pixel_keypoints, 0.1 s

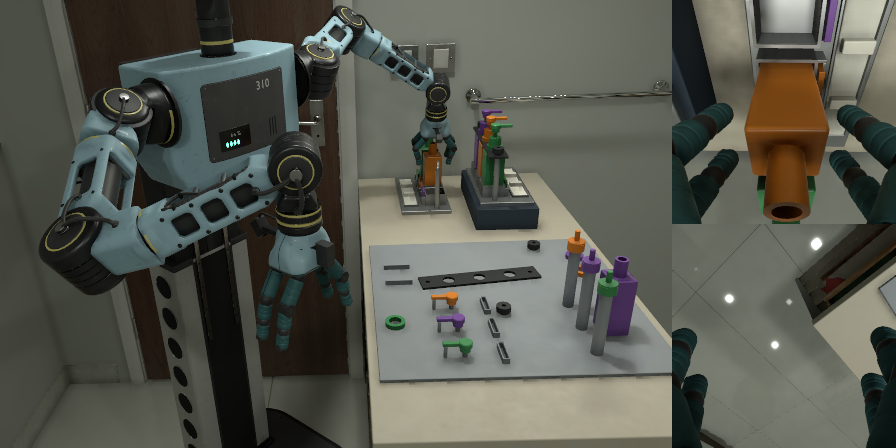R -42 124 851, 4 90 43, 65 -35 67, 112, tips 19 -66 131, 19 66 131, -19 66 131, -19 -66 131. L 283 -195 1786, 5 76 64, -100 4 3, 69, tips 18 43 131, 19 -42 131, -19 -42 131, -19 43 131. Base. Camera 720, -4 -90 -43

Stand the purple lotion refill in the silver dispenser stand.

R463516500435665500500602500 L598344499581398499608397500t500499500i500499500m500499500r500499500 B500500500
